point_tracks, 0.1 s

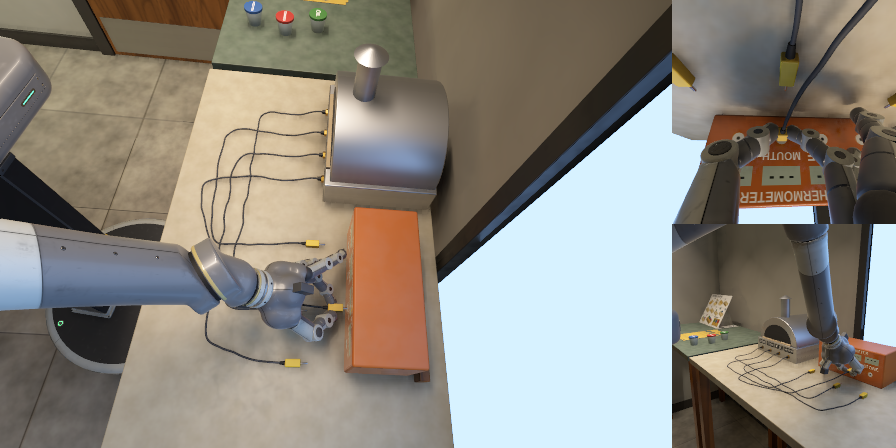R -15 162 692, 60 32 73, -1 -91 41, 6, tips 0 -18 175, 30 95 176, 0 11 177, -30 103 174. Camera 738, 9 -45 -89
0: (284.2, 294.5, 0.604)
1: (327.1, 311.9, 0.687)
2: (327.1, 298.6, 0.698)
3: (0.000, -0.018, 0.175)
4: (0.030, 0.095, 0.176)
5: (0.000, 0.011, 0.177)
6: (-0.030, 0.103, 0.174)

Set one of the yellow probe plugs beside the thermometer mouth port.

0: (287.4, 294.8, 0.604)
1: (330.1, 310.6, 0.687)
2: (330.0, 300.4, 0.696)
3: (0.000, -0.009, 0.172)
4: (0.030, 0.096, 0.176)
5: (0.000, -0.003, 0.171)
6: (-0.030, 0.108, 0.170)
